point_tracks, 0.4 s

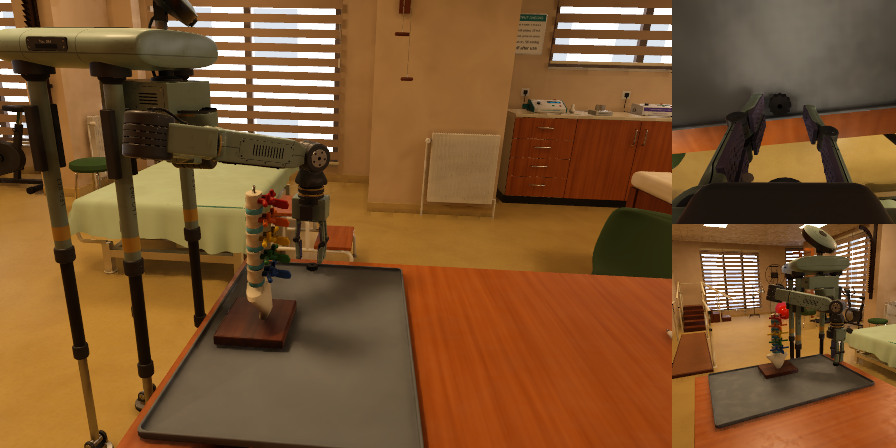R -65 72 1199, -3 95 31, -98 -9 18, 45. Base. Camera 501, 2 -95 -32
0: (309.8, 206.0, 1.161)
1: (321.9, 253.0, 1.193)
2: (296.8, 250.4, 1.205)
base: (0.000, 0.000, 0.000)

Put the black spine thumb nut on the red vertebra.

0: (311.1, 208.8, 1.164)
1: (323.1, 255.6, 1.195)
2: (298.1, 253.0, 1.207)
